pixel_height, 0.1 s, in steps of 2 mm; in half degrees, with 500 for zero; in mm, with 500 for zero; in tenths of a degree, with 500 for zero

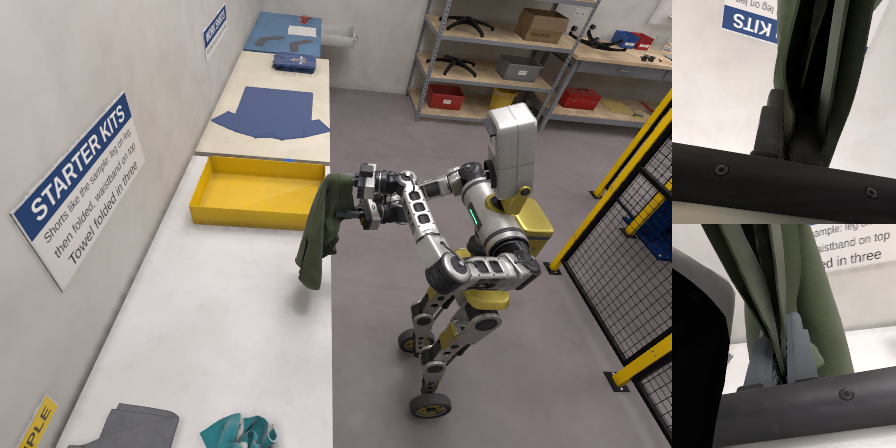R 93 770 873, -99 -5 -12, -12 -3 99, 6. L 63 646 877, -98 12 14, -14 3 -99, 4. Base. Camera 2010, 7 68 73, 99 -11 0

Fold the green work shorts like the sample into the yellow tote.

R338208623509499501498 L333176685508498498501 B500500500
